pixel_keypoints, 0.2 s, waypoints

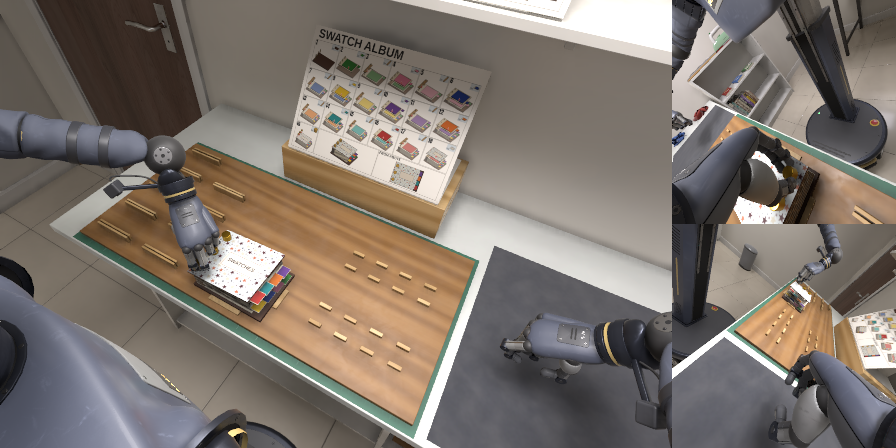R 327 243 641, -4 65 76, -88 -39 29, 17, tips 17 24 107, 17 69 107, 6 43 74, -10 40 66, -21 39 60. L -287 75 787, -3 65 76, -48 -68 56, 11, tips 15 -33 125, 24 -60 126, 6 -59 125, -10 -40 58, -21 -40 52. Base. Camera 748, 3 -65 -76

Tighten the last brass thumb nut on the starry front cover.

R725668499703722498678703500t500499500i500500500m500500499r500500499l500500499 L346497499363547496360558502t501482494i498509497m500507497r500500500l500500500
